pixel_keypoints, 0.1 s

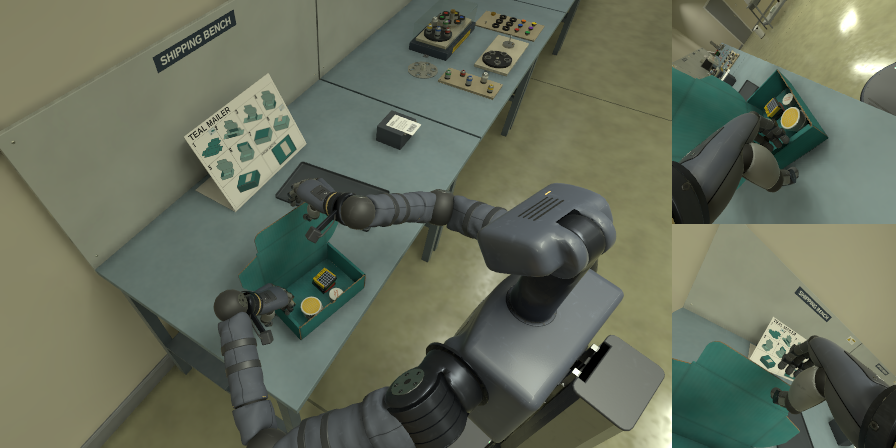R -88 -38 1102, -30 31 90, -61 -79 7, 30, tips 15 24 124, 21 69 126, 4 69 125, -12 70 122, -28 72 109. L -153 244 1172, -4 57 82, -74 54 -41, 40, tips 14 -19 124, 21 -73 125, 4 -74 125, -13 -75 121, -27 -77 109. Base. Camera 1152, -1 -63 -77

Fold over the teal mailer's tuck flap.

R468442512463481511451457511t500500500i500500499m500500500r500501500l500500500 L439609507432650504451626507t500500500i500498501m500501500l500500500 B500500500
